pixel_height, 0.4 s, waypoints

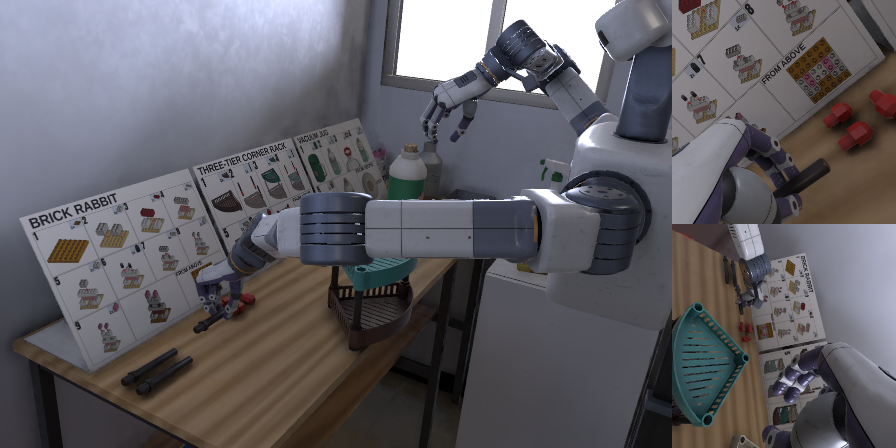R 237 247 1167, -10 94 33, -97 -1 -26, 30, tips 15 24 124, 24 69 125, 7 69 125, -10 41 66, -21 39 60. L -192 601 1028, -4 100 -2, 86 3 -50, 11, tips 15 -33 124, 24 -58 125, 6 -58 125, -10 -41 57, -21 -40 52. Camera 659, 2 36 93, 100 -6 0

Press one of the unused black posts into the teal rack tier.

R443135412500500500501t500500500i501500500m500500500r500500500l500500500 L228301073508503493489t502474490i497512496m500513494r499498498l500499499
